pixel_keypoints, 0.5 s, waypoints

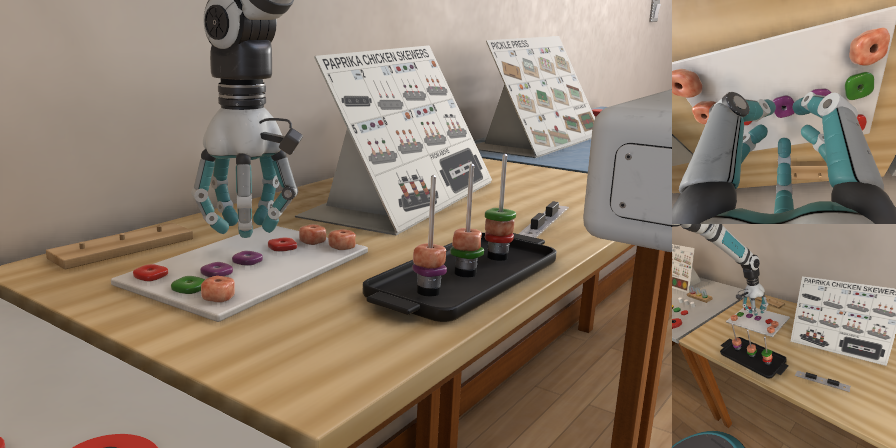R -119 -5 946, -1 96 28, -98 -7 20, 45, tips 0 -30 147, 29 -10 146, 18 25 147, -18 25 146, -29 -9 147. Base. Camera 334, 0 -96 -29

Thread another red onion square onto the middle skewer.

R409406515i500500500m500500500r500500500l500500500 B500500500
